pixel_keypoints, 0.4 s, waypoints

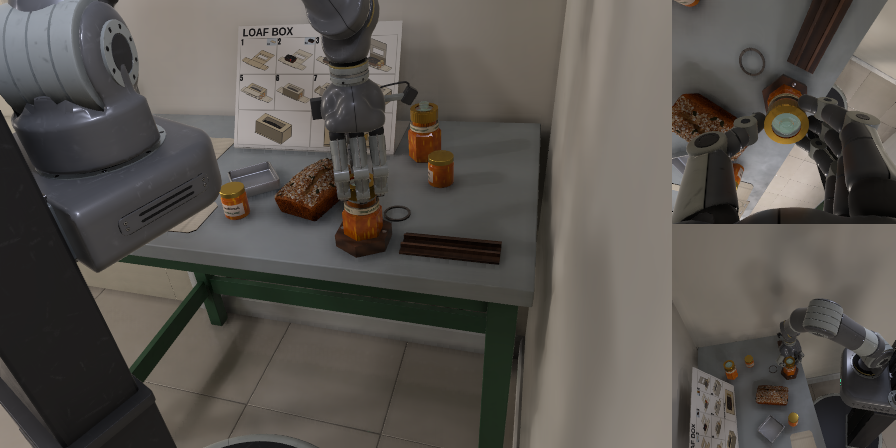R 41 -76 898, 11 82 56, 5 56 -83, 53, tips 0 -36 176, 30 26 177, 0 40 178, -30 28 176. Base. Camera 568, -11 -82 -56

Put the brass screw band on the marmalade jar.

R517335499531422488516445511t500513497i500498498m500481496r500497499 B500500500
